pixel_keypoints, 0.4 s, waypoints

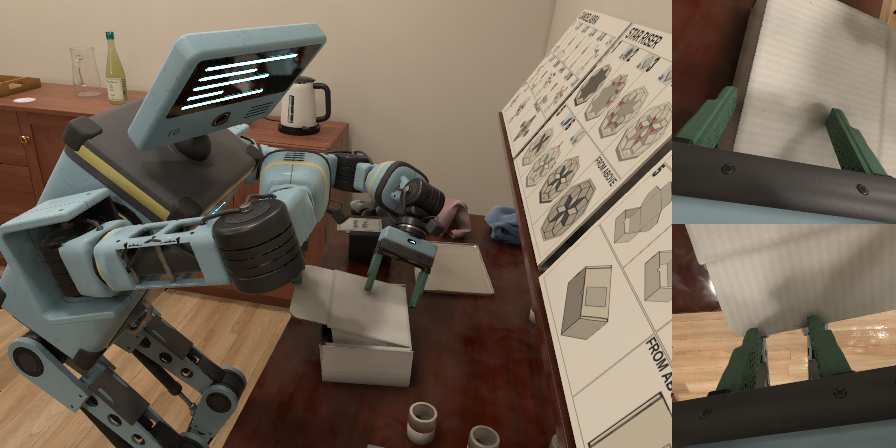R -74 90 1039, -4 90 43, -6 43 -90, 44. L 110 136 1051, -33 91 -26, -92 -37 -12, 85. Base. Camera 669, 4 -90 -43

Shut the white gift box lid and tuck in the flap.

R461517519462585517458610518 L585522501538576492579619502 B500500500
